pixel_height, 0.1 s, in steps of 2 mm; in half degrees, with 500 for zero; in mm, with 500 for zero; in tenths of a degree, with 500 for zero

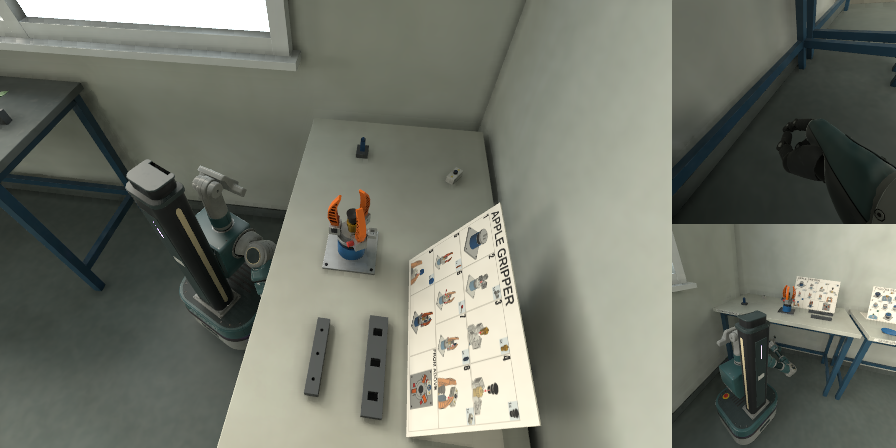R 159 1384 633, 62 74 27, 11 26 -96, 0, tips 33 78 95, 29 110 121, 5 40 64, -10 38 59, -22 38 54. Base. Camera 1653, -1 79 61, 100 1 0

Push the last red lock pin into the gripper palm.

R377308134t500500500i500500500m500500500r500500500l500500500 B522474567
